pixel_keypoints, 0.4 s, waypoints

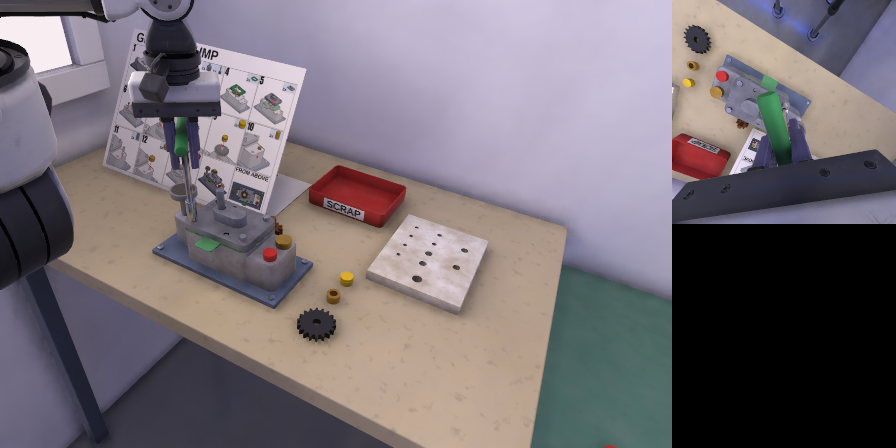R -221 -95 665, -8 82 56, -97 8 -25, 16. Base. Camera 517, 7 -81 -58

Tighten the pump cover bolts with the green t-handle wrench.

R339278499356401495342401504
